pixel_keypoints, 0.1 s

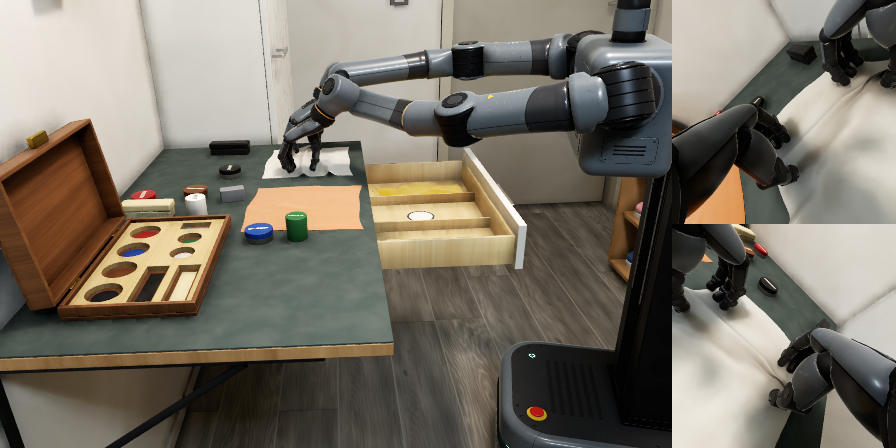R -88 -221 1647, 2 91 41, -98 10 -16, 36, tips 17 20 123, 26 73 124, 6 73 124, -15 73 121. L -88 -153 1499, 2 91 41, 99 5 -16, 36, tips 17 -20 124, 26 -73 125, 6 -73 125, -15 -73 121. Base. Camera 1296, -4 -91 -41

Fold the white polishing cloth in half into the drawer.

R469321500480383501461385501t500500500i500500500m500500500r500500501 L466344500480412500456411500t500500500i500500500m500500500r500500500
